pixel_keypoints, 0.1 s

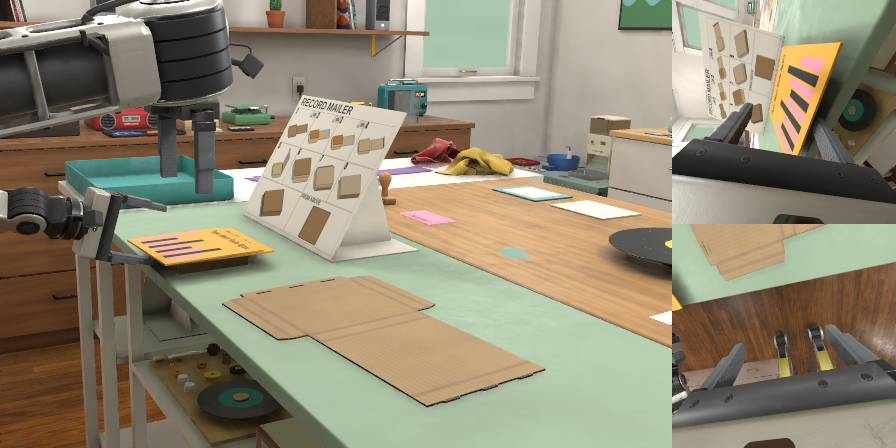R -185 -60 977, -2 97 23, 52 21 -83, 110. L -317 17 1366, 80 18 57, -26 96 7, 84. Base. Camera 402, 2 -97 -23

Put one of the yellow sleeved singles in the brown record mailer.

L254494504314555504329469504
